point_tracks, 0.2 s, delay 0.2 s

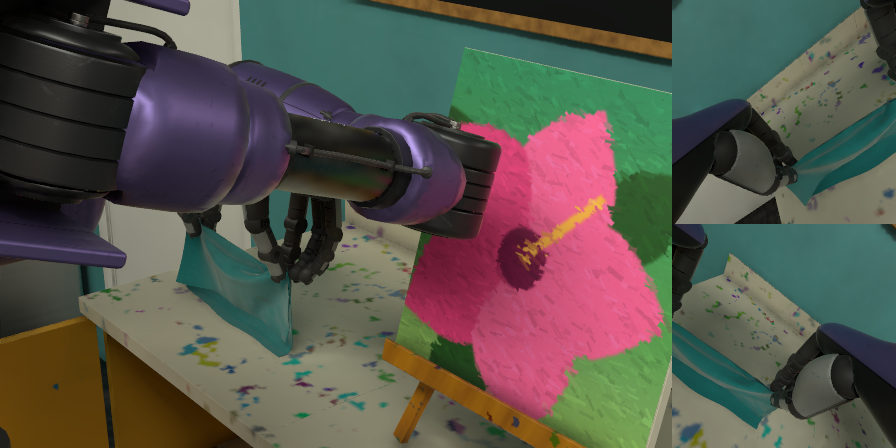R -80 64 1755, 2 93 36, 81 -22 55, 0, tips 26 69 218, 38 91 221, 7 89 219, -22 88 213, -48 92 191. L -241 -2 1971, 2 93 36, -81 23 -55, 0, tips 26 -68 218, 37 -91 221, 7 -87 219, -22 -88 213, -48 -91 191. Camera 824, -2 -93 -36
0: (282.5, 192.3, 1.712)
1: (279.7, 264.9, 1.749)
2: (290.2, 261.9, 1.760)
3: (0.026, 0.069, 0.218)
4: (0.038, 0.091, 0.221)
5: (0.007, 0.089, 0.219)
6: (-0.022, 0.088, 0.213)
7: (-0.048, 0.092, 0.191)
10: (196.0, 157.6, 1.928)
11: (195.5, 222.9, 1.965)
12: (205.2, 220.4, 1.976)
13: (0.026, -0.068, 0.218)
14: (0.037, -0.091, 0.221)
15: (0.007, -0.087, 0.219)
16: (-0.022, -0.088, 0.213)
17: (-0.048, -0.091, 0.191)

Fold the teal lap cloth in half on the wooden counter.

0: (268.9, 197.0, 1.695)
1: (266.5, 270.3, 1.732)
2: (277.1, 267.2, 1.743)
3: (0.027, 0.085, 0.213)
4: (0.036, 0.079, 0.217)
5: (0.008, 0.086, 0.217)
6: (-0.022, 0.089, 0.213)
10: (188.8, 159.7, 1.916)
11: (188.4, 225.4, 1.954)
12: (198.2, 222.8, 1.965)
13: (0.027, -0.085, 0.214)
14: (0.036, -0.080, 0.217)
15: (0.007, -0.084, 0.217)
